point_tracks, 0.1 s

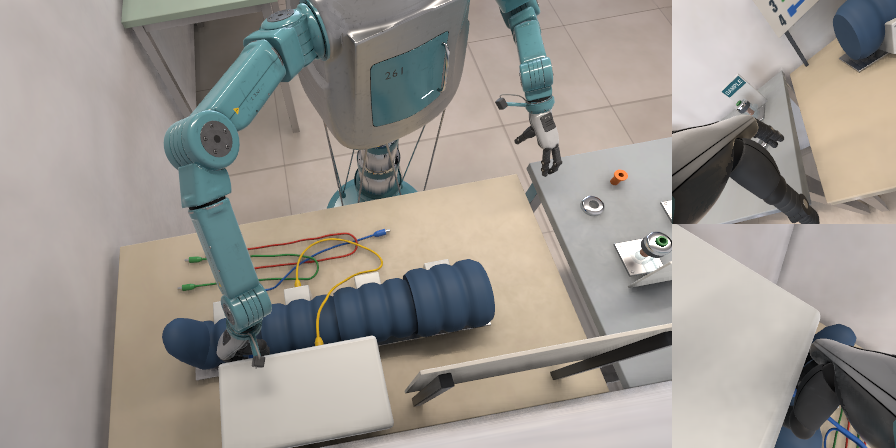R -168 286 911, 42 54 73, -91 27 32, 3, tips 14 34 105, 18 60 108, 6 45 63. L 527 -183 1159, 7 44 90, -48 -77 42, 96, tips 15 12 123, 21 -106 124, 4 -106 125. Base. Camera 1928, -7 -44 -90
0: (220.6, 338.6, 0.823)
1: (259.9, 357.5, 0.907)
2: (250.7, 359.4, 0.914)
3: (0.014, 0.034, 0.105)
4: (0.018, 0.060, 0.108)
5: (0.006, 0.045, 0.063)
10: (548.1, 126.3, 1.052)
11: (517.3, 139.9, 1.183)
12: (546.1, 170.6, 1.135)
13: (0.015, 0.012, 0.123)
14: (0.021, -0.106, 0.124)
15: (0.004, -0.106, 0.125)
base: (0.000, 0.000, 0.000)

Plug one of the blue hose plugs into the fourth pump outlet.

0: (221.1, 337.6, 0.824)
1: (259.9, 356.6, 0.908)
2: (251.9, 358.3, 0.915)
3: (0.020, 0.053, 0.094)
4: (0.023, 0.039, 0.095)
10: (548.3, 126.8, 1.051)
11: (517.5, 140.3, 1.183)
12: (546.2, 171.0, 1.135)
